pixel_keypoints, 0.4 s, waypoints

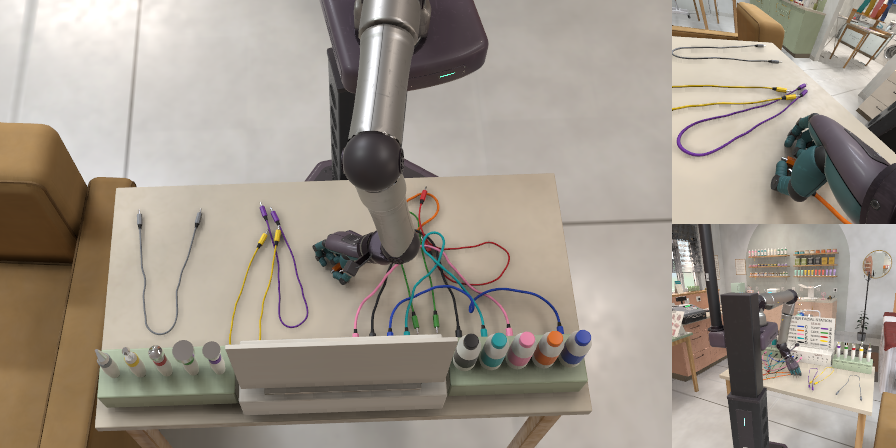R -15 104 1937, -26 64 72, -68 -65 33, 12, tips 17 28 106, 17 66 108, 6 43 74, -10 41 66, -21 39 59. Base. Camera 2581, -1 -44 -90

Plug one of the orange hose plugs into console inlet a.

R505515501494573502486561501t501500500i500500500m500500500l500500500 B500500500
